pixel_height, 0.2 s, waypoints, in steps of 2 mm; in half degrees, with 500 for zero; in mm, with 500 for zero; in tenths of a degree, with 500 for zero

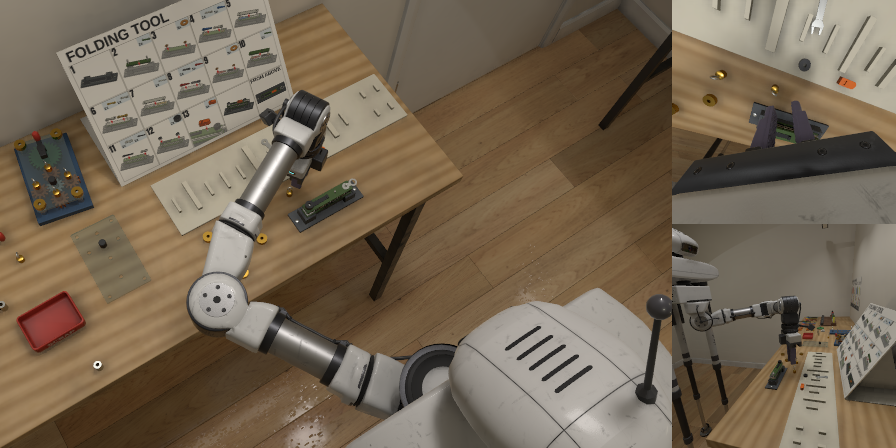R 49 1222 685, 0 100 0, 39 0 92, 22. Base. Camera 2143, 9 90 43, 100 -10 0

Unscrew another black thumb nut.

R303184462499548499500 B500500500
